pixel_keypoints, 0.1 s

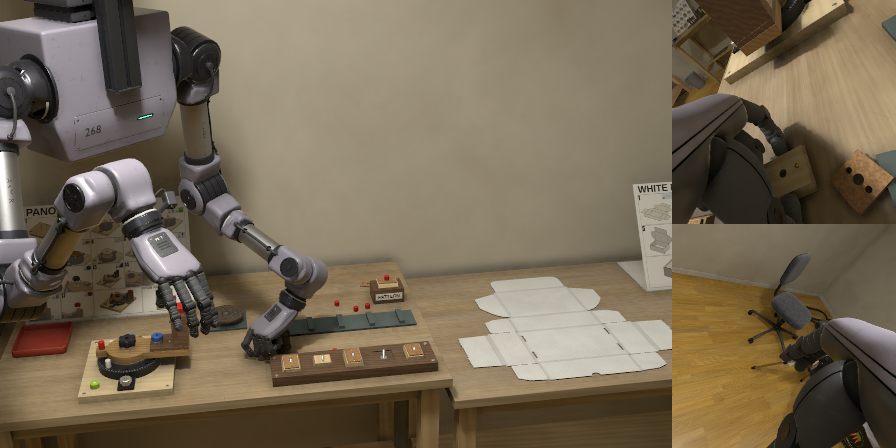R -239 139 1338, 3 92 38, 76 23 -61, 96, tips 15 -12 123, 26 105 124, 5 106 125, -16 106 122, -40 102 103. L -157 308 1976, 3 92 38, 89 -20 41, 22, tips 15 -21 109, 23 -71 110, 5 -44 67, -11 -40 59, -27 -38 54. Base. Camera 1879, -2 -92 -38

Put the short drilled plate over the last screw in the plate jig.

R341526500 L429623498437688497427693500t501492498i500508497m500500498r500499498l500499499 B500500500
